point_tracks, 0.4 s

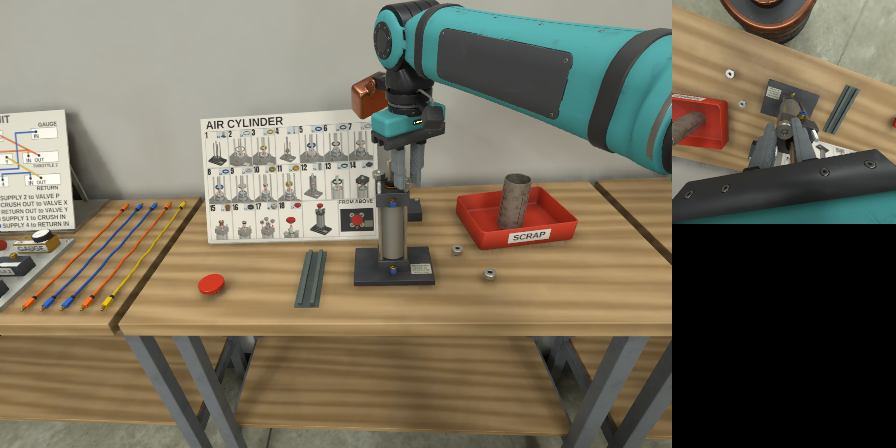R 123 -78 660, 9 83 56, -89 32 -33, 22. Base. Camera 539, -9 -83 -56
0: (407.6, 108.3, 0.593)
1: (416.5, 174.1, 0.667)
2: (396.2, 180.9, 0.653)
base: (0.000, 0.000, 0.000)

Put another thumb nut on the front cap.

0: (406.0, 109.4, 0.593)
1: (414.6, 178.0, 0.658)
2: (395.6, 179.0, 0.661)
